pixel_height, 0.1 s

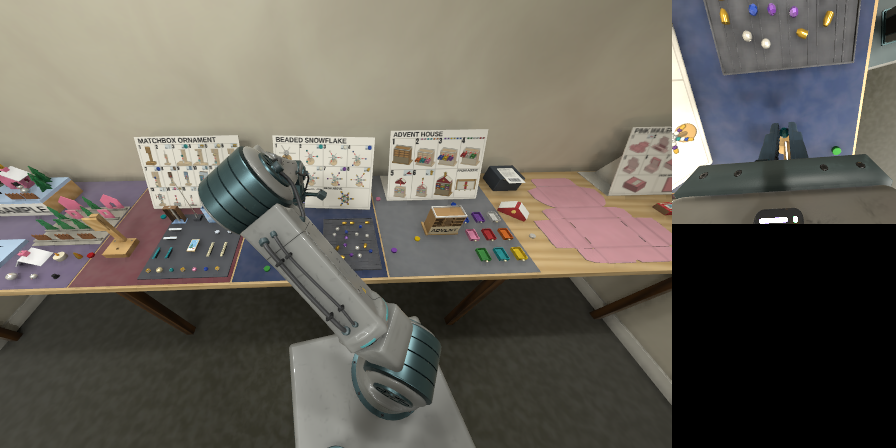R -130 608 539, -1 100 0, 3 0 -100, 12. Base. Camera 712, 0 75 66, 100 0 0

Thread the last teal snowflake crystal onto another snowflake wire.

R298223103500500500497 B500500500
